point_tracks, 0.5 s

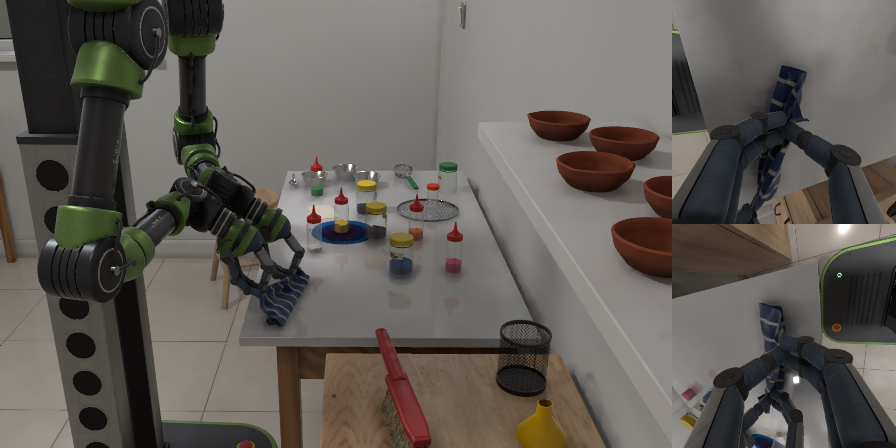R -158 132 1456, 34 87 35, -94 27 23, 0, tips 0 -2 143, 12 3 145, -12 4 145. L -106 108 1560, 33 87 35, 94 -26 -23, 0, tips 0 6 142, 12 -6 144, -12 -6 144. Base. Camera 728, -1 -93 -37
0: (236.4, 236.7, 1.413)
1: (263.1, 285.8, 1.453)
2: (254.3, 288.1, 1.458)
3: (0.000, -0.002, 0.143)
4: (0.012, 0.003, 0.145)
5: (-0.012, 0.004, 0.145)
10: (267.5, 224.4, 1.517)
11: (291.5, 270.5, 1.557)
12: (283.2, 272.8, 1.562)
13: (0.000, 0.006, 0.142)
14: (0.012, -0.006, 0.144)
15: (-0.012, -0.006, 0.144)
base: (0.000, 0.000, 0.000)

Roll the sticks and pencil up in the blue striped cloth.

0: (231.1, 243.8, 1.422)
1: (258.5, 292.0, 1.462)
2: (249.8, 294.5, 1.466)
3: (0.000, 0.005, 0.139)
4: (0.012, -0.003, 0.142)
5: (-0.012, -0.003, 0.142)
10: (263.6, 228.3, 1.522)
11: (288.4, 273.8, 1.561)
12: (280.2, 276.2, 1.566)
13: (0.000, 0.000, 0.140)
14: (0.012, -0.002, 0.143)
15: (-0.012, -0.002, 0.143)
